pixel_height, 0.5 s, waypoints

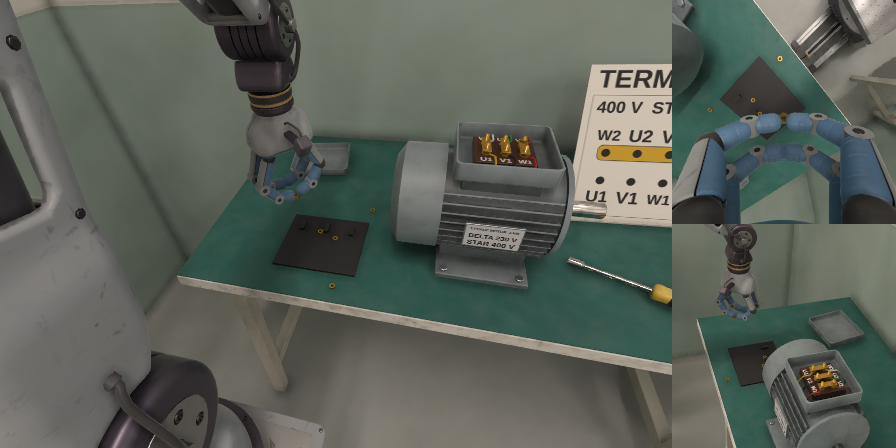R -102 358 472, 1 100 0, -82 0 -57, 4, tips 18 -10 130, 18 11 131, -18 6 130, -18 -7 130. Base. Camera 535, -5 68 73, 100 7 0

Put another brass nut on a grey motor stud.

R396125268500520500496t500503498i500495497m500495498r500504498 B500500500
